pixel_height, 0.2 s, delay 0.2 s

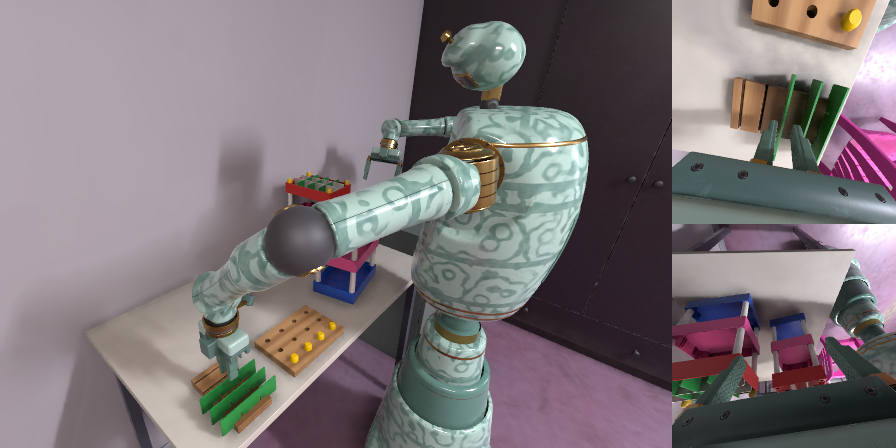R 189 375 1247, -22 87 -45, 90 0 -44, 110. L -210 600 514, 0 100 0, 79 0 -62, 20. Base. Camera 679, 2 42 91, 100 -4 0

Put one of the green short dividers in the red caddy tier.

R379178303 L230379048500500501500 B500500500
